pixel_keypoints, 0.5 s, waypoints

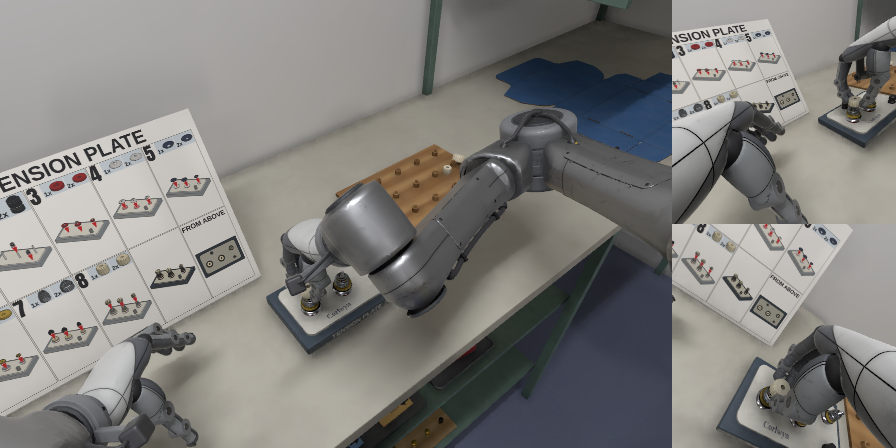R -40 94 668, 1 72 69, -55 -57 61, 17, tips 16 35 134, 26 68 135, 7 68 135, -11 47 61. L -186 201 564, 41 46 79, 32 74 -60, 104, tips 9 10 133, 25 -112 135, 6 -113 135, -11 -113 131. Base. Camera 601, -4 -73 -68

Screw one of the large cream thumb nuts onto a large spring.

R466508500474602507471585496t500509497i499495499m500496498r500500500 L276706501358812500346672501 B500500500
